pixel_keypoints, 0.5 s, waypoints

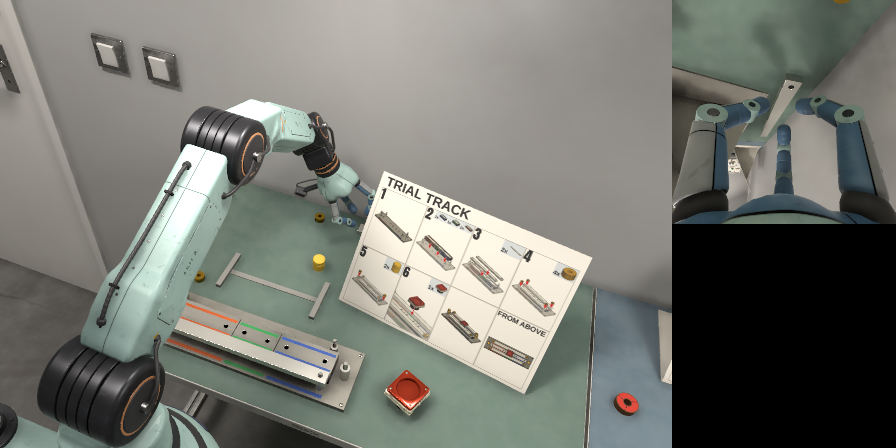R 50 -24 1338, 44 64 62, 49 -76 43, 34, tips 0 -27 145, 20 12 144, -21 12 144. Base. Camera 1011, 6 -70 -71

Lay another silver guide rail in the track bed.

R515439514531506511543475515t500496502i506504503m494504503
